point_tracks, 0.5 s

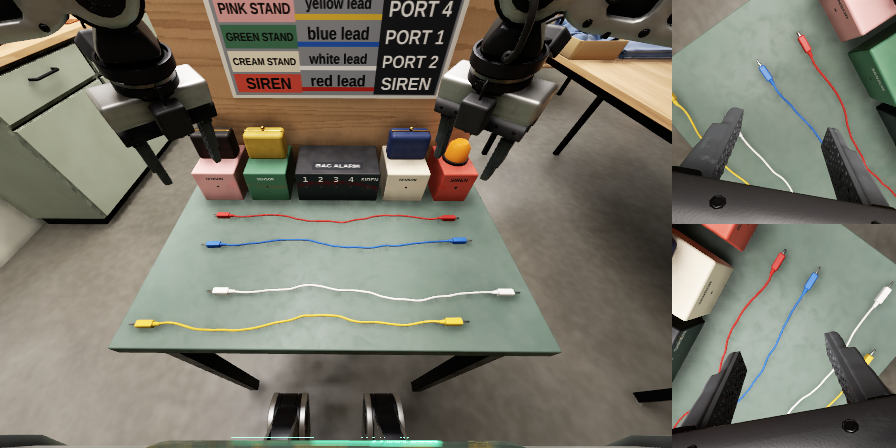R 197 -99 378, 12 54 84, 71 54 -45, 67. L -223 -92 374, -12 53 84, 72 -53 44, 67. Base. Head 0 50. Camera 448, 0 -64 -77
0: (496.3, 78.3, 0.278)
1: (437.5, 147.1, 0.397)
2: (491.1, 171.0, 0.358)
10: (147.8, 83.1, 0.273)
11: (215.5, 151.3, 0.393)
12: (159.1, 175.6, 0.354)
base: (0.000, 0.000, 0.000)
head: (0.001, 0.879)

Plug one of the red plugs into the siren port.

0: (479.4, 114.7, 0.334)
1: (446.0, 164.1, 0.453)
2: (478.4, 189.0, 0.410)
10: (176.0, 116.2, 0.333)
11: (213.9, 165.3, 0.452)
12: (179.8, 190.1, 0.409)
